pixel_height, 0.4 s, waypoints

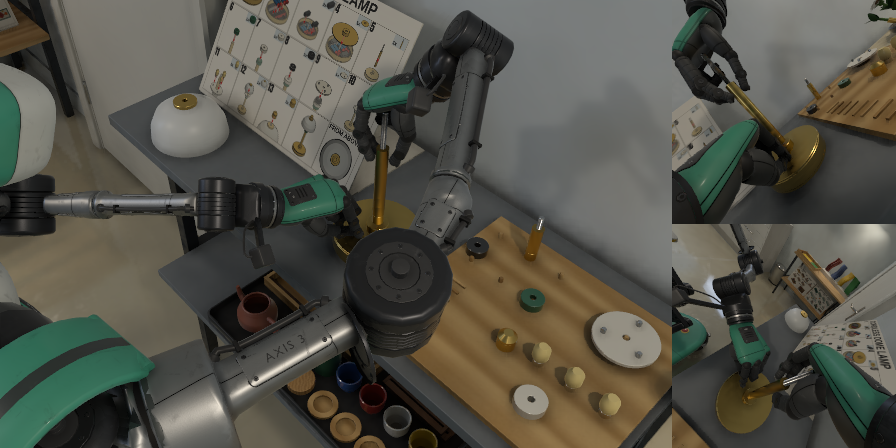R 72 608 748, 1 100 0, -84 1 55, 18, tips 15 30 125, 24 64 125, 6 63 125, -10 41 62, -22 39 56. L 28 748 728, 47 86 19, -79 51 -33, 0, tips 11 -52 119, 17 -57 127, 7 -44 69, -10 -42 61, -21 -40 56. Base. Camera 770, 1 71 71, 100 -1 0

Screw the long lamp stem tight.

R384152160499471501500t499500500i500500500m501501501r500500504l500501503 L350241001499499504501t504505503i501515495m500500500r500500499l500500500 B500500500
